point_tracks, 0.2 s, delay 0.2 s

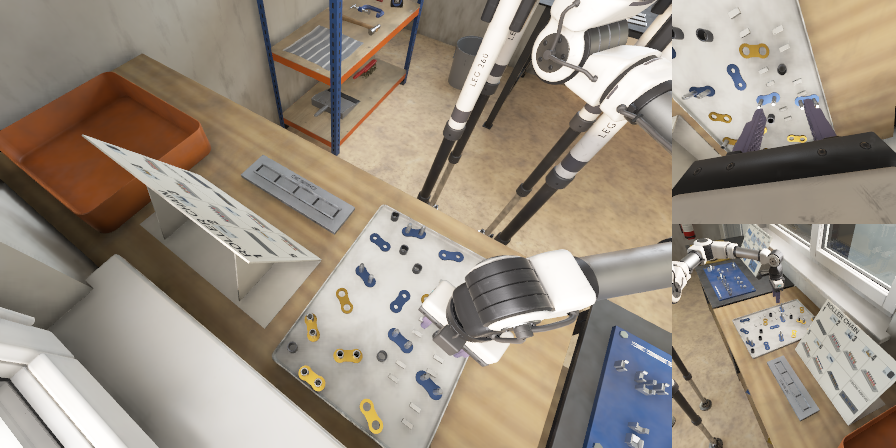R 178 185 521, 0 51 86, 71 61 -36, 54. Base. Camera 1473, 0 -51 -86
0: (468.6, 316.7, 0.418)
1: (424.2, 318.8, 0.534)
2: (461.0, 351.6, 0.508)
base: (0.000, 0.000, 0.000)

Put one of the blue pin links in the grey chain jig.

0: (469.1, 369.0, 0.426)
1: (425.7, 359.9, 0.543)
2: (461.2, 395.5, 0.515)
